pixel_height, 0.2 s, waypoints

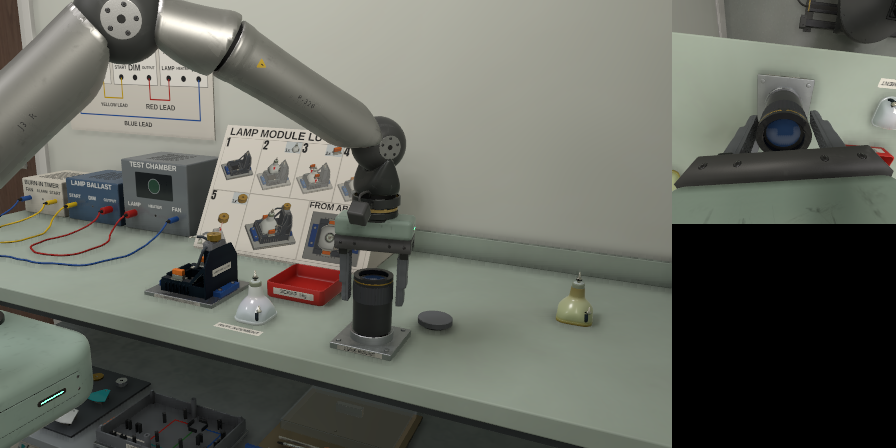R 60 328 832, 0 100 0, -97 0 24, 70. Base. Camera 405, 0 26 97, 100 -2 0

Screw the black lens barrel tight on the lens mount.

R372293077500446500500 B500500500
